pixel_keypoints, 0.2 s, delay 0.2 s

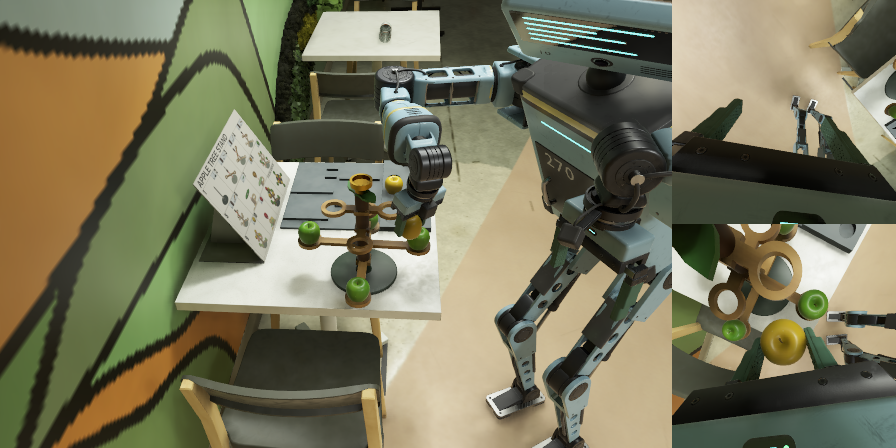R 172 3 1273, -9 61 79, 84 -38 39, 54. L 361 86 788, 5 79 61, -39 -55 74, 110. Base. Camera 1749, -5 -79 -61

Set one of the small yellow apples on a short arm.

R552482480528523495553510488 L769490500717547500783633500
